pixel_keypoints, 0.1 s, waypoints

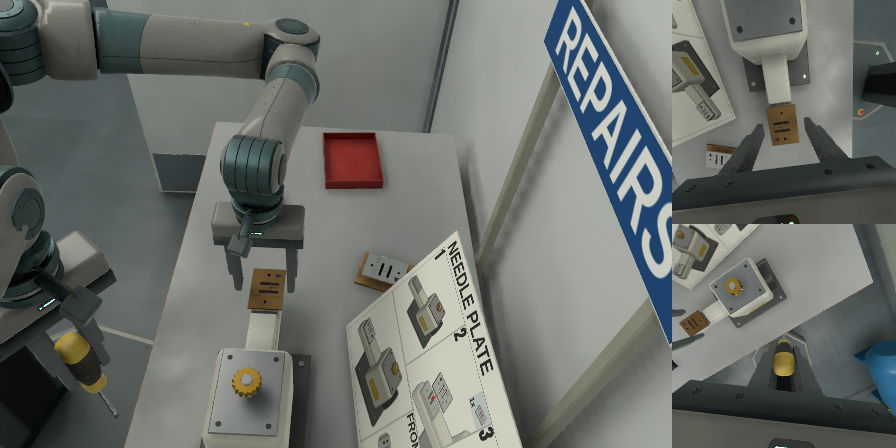R -285 159 614, -4 66 75, -65 55 -52, 29. L -116 95 891, -4 66 75, -100 -5 -2, 74. Base. Camera 870, 4 -66 -75

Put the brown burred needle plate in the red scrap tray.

R211622500256699488241717512 L425515504403583503457586504 B501500500
